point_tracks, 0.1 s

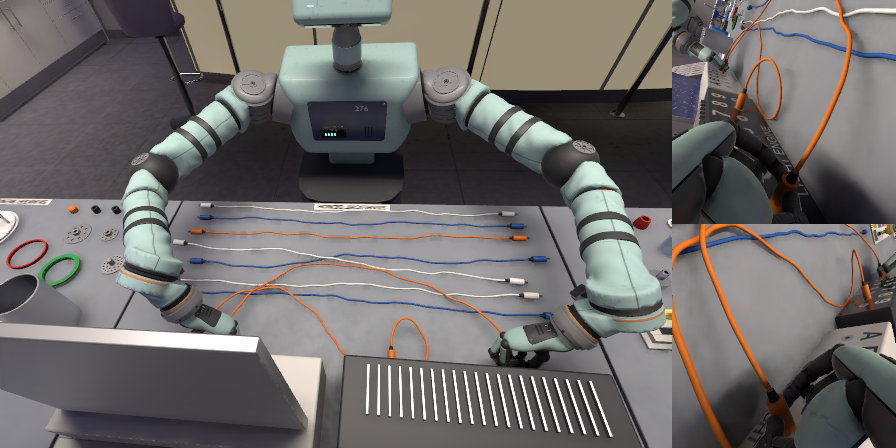R -215 233 605, -16 87 47, 99 15 7, 4, tips 15 27 91, 16 48 91, 6 38 52. L 295 244 556, -1 88 48, 99 8 -13, 2, tips 14 -28 90, 16 -48 92, 5 -38 52. Base. Camera 634, -6 -65 -75
0: (217.1, 300.8, 0.548)
1: (210.9, 349.7, 0.604)
2: (223.9, 351.2, 0.606)
3: (0.015, 0.027, 0.091)
4: (0.016, 0.048, 0.091)
5: (0.006, 0.038, 0.052)
10: (531.1, 315.1, 0.499)
11: (517.4, 369.0, 0.555)
12: (503.6, 367.3, 0.558)
13: (0.014, -0.028, 0.090)
14: (0.016, -0.048, 0.092)
15: (0.005, -0.038, 0.052)
base: (0.000, 0.000, 0.000)

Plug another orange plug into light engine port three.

0: (216.8, 301.9, 0.547)
1: (211.6, 351.0, 0.602)
2: (222.7, 352.3, 0.604)
3: (0.016, 0.036, 0.087)
4: (0.017, 0.040, 0.087)
10: (530.6, 314.2, 0.499)
11: (516.3, 368.3, 0.555)
12: (503.7, 366.7, 0.558)
13: (0.015, -0.042, 0.083)
14: (0.018, -0.033, 0.081)
